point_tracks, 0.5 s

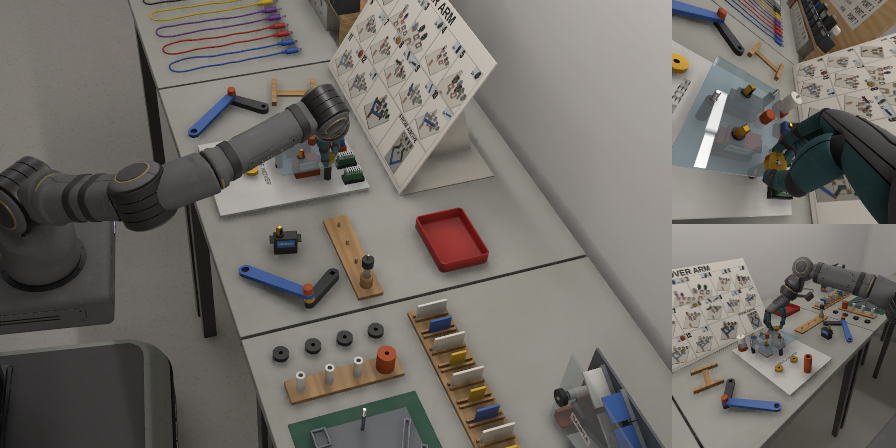R -15 -125 1639, -3 70 71, 20 -69 69, 18, tips 12 23 104, 18 53 106, 3 54 105. Camera 1134, 4 -71 -71
0: (328.4, 101.0, 1.554)
1: (324.4, 160.8, 1.626)
2: (328.8, 147.4, 1.652)
3: (0.012, 0.023, 0.104)
4: (0.018, 0.053, 0.106)
5: (0.003, 0.054, 0.105)

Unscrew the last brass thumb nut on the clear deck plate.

0: (328.0, 101.8, 1.553)
1: (326.0, 158.9, 1.630)
2: (326.4, 150.6, 1.647)
3: (0.014, 0.038, 0.099)
4: (0.017, 0.041, 0.102)
5: (0.004, 0.048, 0.103)
